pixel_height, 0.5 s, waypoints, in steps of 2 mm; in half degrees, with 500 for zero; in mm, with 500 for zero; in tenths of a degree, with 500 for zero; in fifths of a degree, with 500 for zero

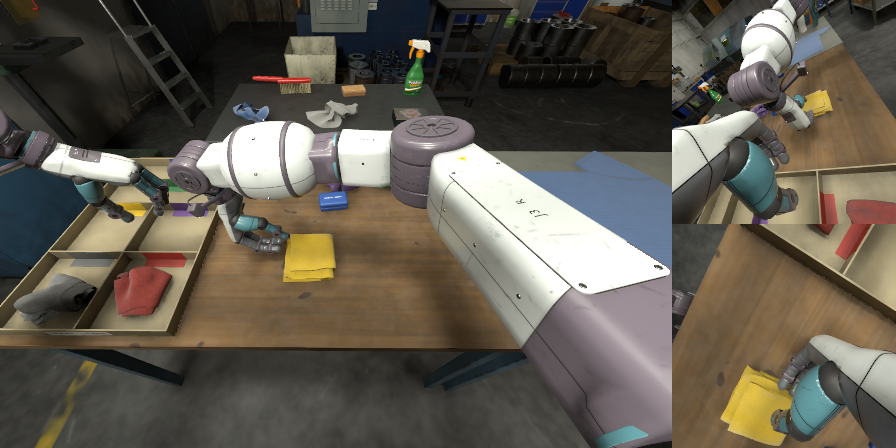R -150 534 386, 86 50 -7, -50 87 4, 32, tips 21 32 153, 30 84 155, 5 84 154. L -431 414 381, 0 100 0, -91 0 -42, 40, tips 21 -28 153, 30 -88 154, 6 -88 155. Base. Head 0 50. Camera 1408, 0 77 64, 100 0 0

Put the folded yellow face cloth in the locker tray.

R273233451502504520501t500500500i500500500m500500500 L141210497500500500501t500500500i500500500m500501500 B500500500 E499500
